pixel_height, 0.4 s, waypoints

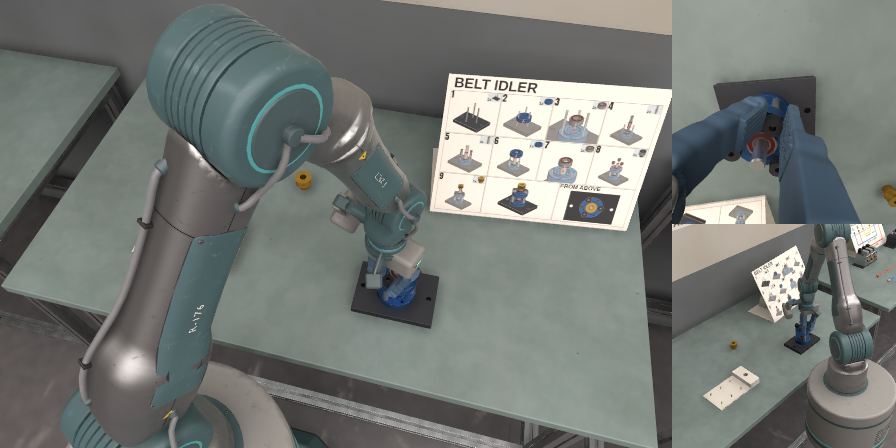R 56 828 430, -2 100 0, -81 -2 58, 18. Base. Camera 938, -3 83 56, 100 3 0

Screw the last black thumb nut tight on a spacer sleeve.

R380278112500516500482 B501500500
